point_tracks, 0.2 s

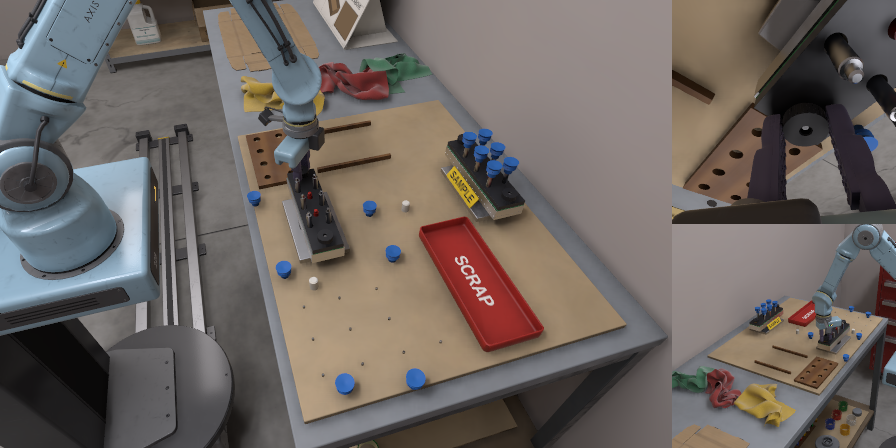R -66 -121 926, 2 69 73, -39 67 -63, 27. Base. Camera 683, -2 -68 -73
0: (298.9, 114.7, 0.839)
1: (308.1, 158.0, 0.941)
2: (298.4, 171.3, 0.912)
base: (0.000, 0.000, 0.000)

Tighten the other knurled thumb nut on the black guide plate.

0: (301.2, 115.6, 0.837)
1: (312.5, 162.0, 0.932)
2: (298.0, 169.2, 0.916)
